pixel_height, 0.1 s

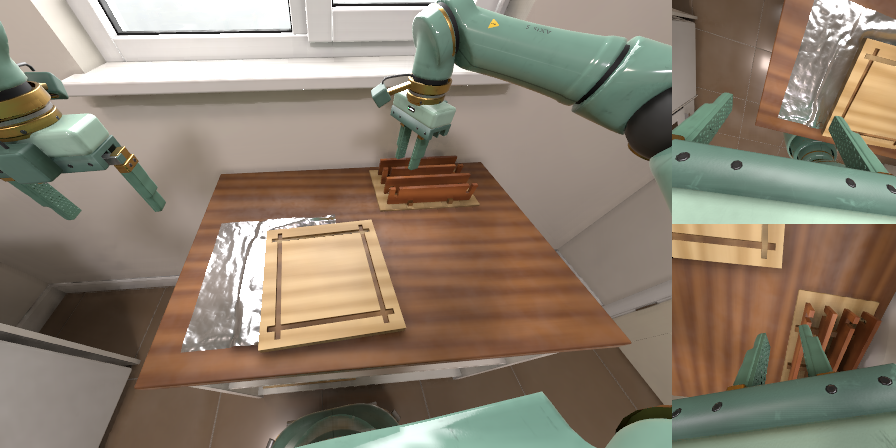R 154 279 419, 0 100 0, -44 0 90, 35. L -328 235 231, 0 100 0, 99 0 14, 110. Base. Head -10 50. Camera 480, 0 77 64, 100 0 0

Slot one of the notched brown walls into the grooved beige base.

R417152197500519499500 L112205245 B500500500 E501500
